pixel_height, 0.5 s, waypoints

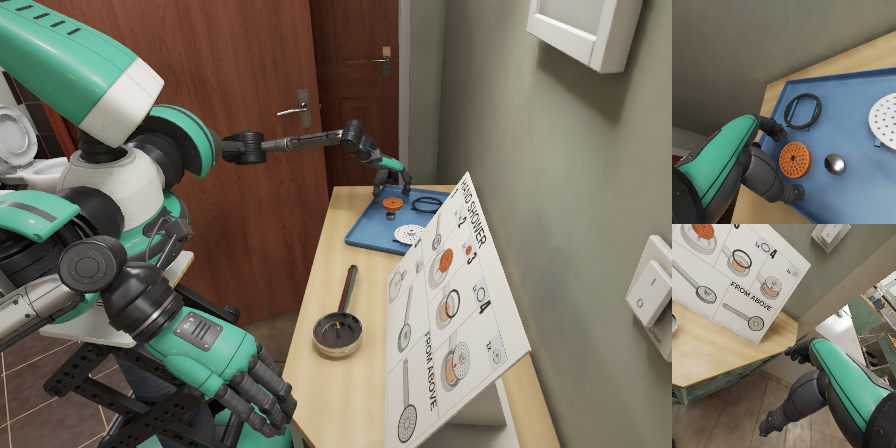R -144 420 305, 0 100 0, 97 0 -26, 96, tips 15 -12 123, 21 106 124, 4 106 125, -13 107 122, -28 104 102. L 114 569 1045, 0 100 0, -92 0 -38, 76, tips 15 -2 124, 23 -93 126, 7 -92 125, -10 -40 67, -21 -39 60. Base. Camera 611, -4 53 85, 100 8 0

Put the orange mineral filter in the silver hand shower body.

R240394192t500500500 L391200022500501500501t500500501i500500500m500500500r500500500l500500500 B500500500
